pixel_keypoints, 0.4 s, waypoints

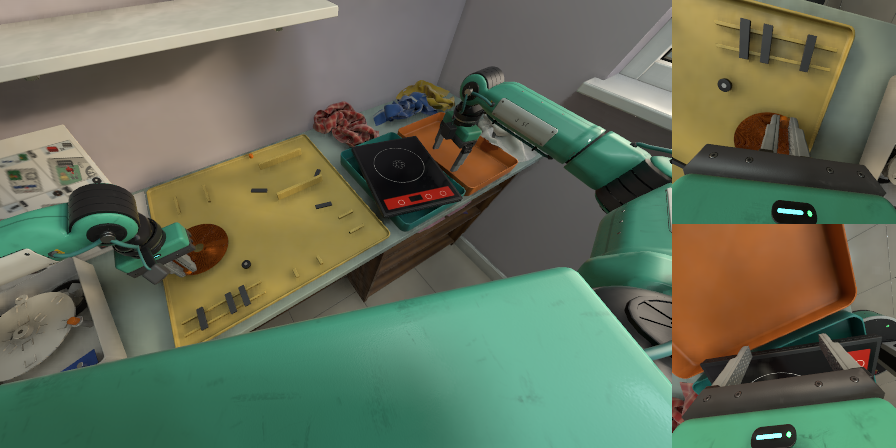R 349 -216 714, 0 55 83, 26 81 -53, 100. L -339 101 504, 0 55 84, -84 45 -29, 14. Base. Camera 1361, 0 -55 -83

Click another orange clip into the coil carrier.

R626345499 L225530469276572478286564472 B500500500
